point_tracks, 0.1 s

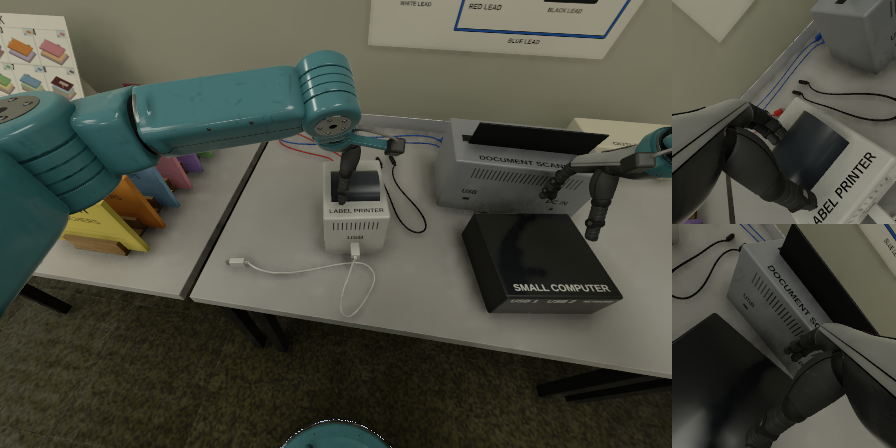R 407 -22 479, -1 78 63, 1 -63 78, 96, tips 15 -12 123, 21 106 124, 4 106 125. L 20 -82 513, -2 67 74, -18 73 -66, 77, tips 15 1 125, 21 -93 125, 4 -90 125. Base. Head 0 52. Camera 493, 0 -61 -79
0: (610.9, 144.9, 0.404)
1: (591.0, 232.2, 0.434)
2: (547.4, 192.6, 0.524)
3: (0.015, -0.012, 0.123)
4: (0.021, 0.106, 0.124)
5: (0.004, 0.106, 0.125)
10: (349.3, 118.2, 0.425)
11: (341.5, 196.5, 0.481)
12: (349.4, 164.2, 0.546)
13: (0.015, 0.001, 0.125)
14: (0.021, -0.093, 0.125)
15: (0.004, -0.090, 0.125)
base: (0.000, 0.000, 0.000)
head: (0.001, 0.908)

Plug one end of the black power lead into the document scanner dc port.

0: (611.5, 145.0, 0.403)
1: (591.3, 232.3, 0.433)
2: (547.8, 192.7, 0.523)
10: (350.2, 123.3, 0.425)
11: (342.5, 198.7, 0.484)
12: (349.6, 171.6, 0.540)
14: (0.021, -0.080, 0.126)
15: (0.005, -0.085, 0.125)
